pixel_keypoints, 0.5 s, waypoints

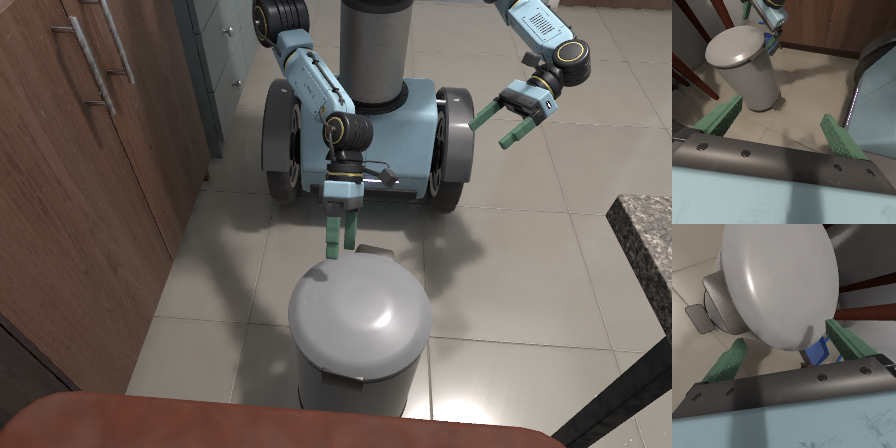R 10 43 873, -5 99 10, -27 9 -96, 110. L 317 -188 983, -75 65 12, -26 -46 85, 110. Camera 1085, 1 -65 -76

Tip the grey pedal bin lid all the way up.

R513441494 L698303499
